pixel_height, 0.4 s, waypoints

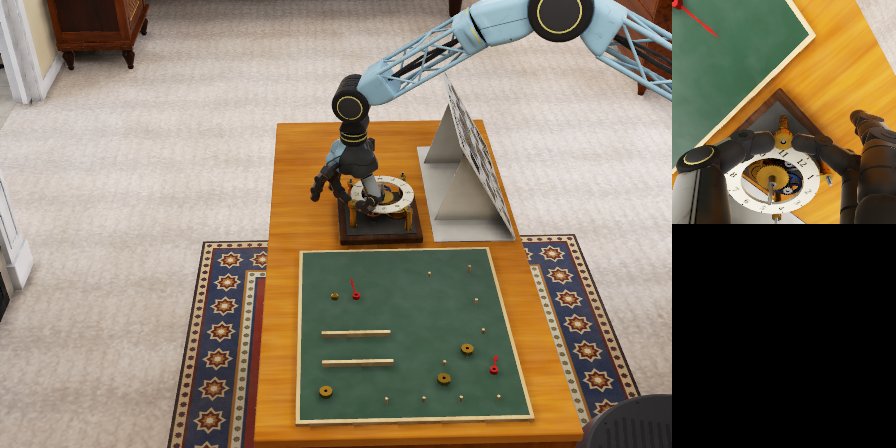R 30 1115 1530, 0 100 0, -72 0 69, 18, tips 0 -23 157, 30 95 176, 0 19 159, -30 94 176. Camera 1205, -1 61 79, 100 1 0

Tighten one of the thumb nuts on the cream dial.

R352204090500503500501t500499500i500501499m500501500r500500500
